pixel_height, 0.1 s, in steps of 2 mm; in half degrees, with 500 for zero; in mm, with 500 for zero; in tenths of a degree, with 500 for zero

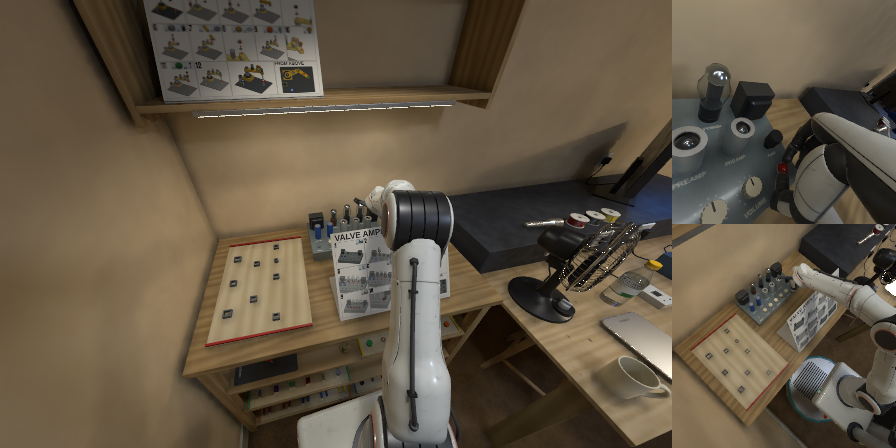R 230 667 781, 0 100 0, 69 0 72, 7, tips 24 46 154, 25 86 156, 9 63 99, -14 58 88, -30 58 80. Base. Camera 1545, 0 61 79, 100 0 0

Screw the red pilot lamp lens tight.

R385235439500500500506t503495500i499505500m500500500r500500500l500500500 B500500500
